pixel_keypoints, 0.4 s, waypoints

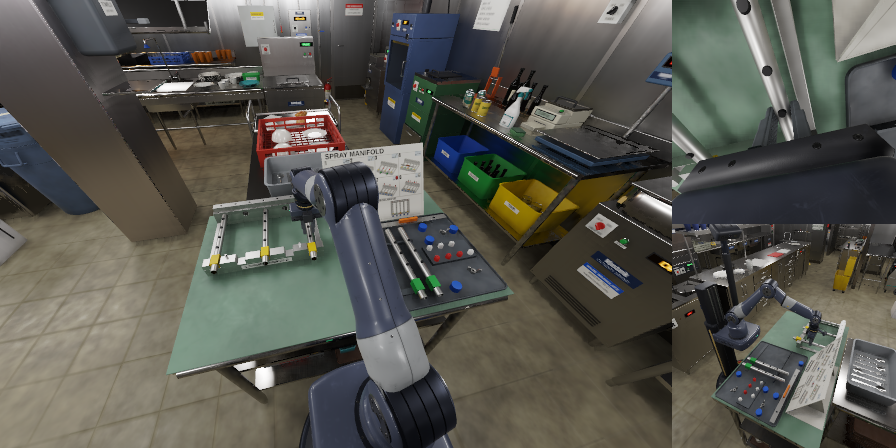R -103 22 848, 0 73 69, 98 -15 16, 21. Base. Camera 656, 0 -72 -69

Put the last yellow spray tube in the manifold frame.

R469467509470504511474504507 B500500500
